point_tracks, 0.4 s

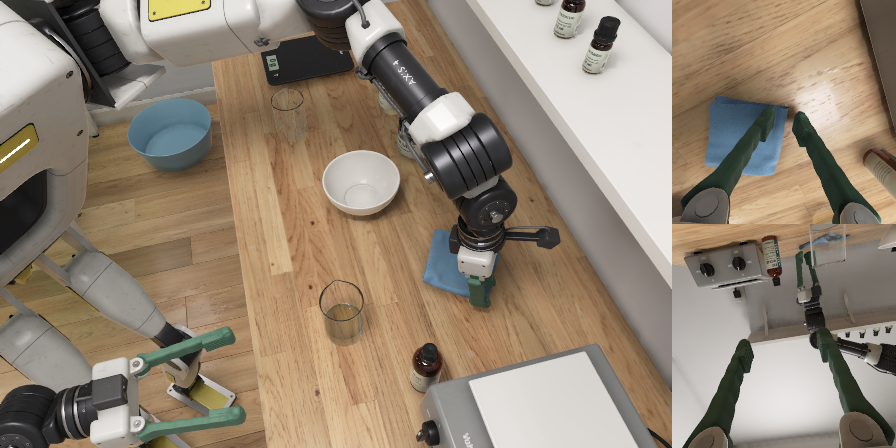R -137 191 664, 97 -22 11, -24 -77 59, 90. L 246 110 882, 23 60 77, -36 78 -51, 26. Camera 828, -6 -59 -80
0: (130.6, 397.9, 0.651)
1: (231.9, 416.7, 0.631)
2: (221.6, 334.8, 0.696)
10: (480.4, 247.8, 0.790)
11: (478.4, 299.8, 0.870)
12: (484.5, 276.8, 0.893)

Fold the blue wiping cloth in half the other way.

0: (130.6, 398.0, 0.651)
1: (231.9, 416.7, 0.631)
2: (221.6, 334.8, 0.696)
10: (479.1, 248.4, 0.808)
11: (476.6, 300.4, 0.887)
12: (483.0, 275.6, 0.912)
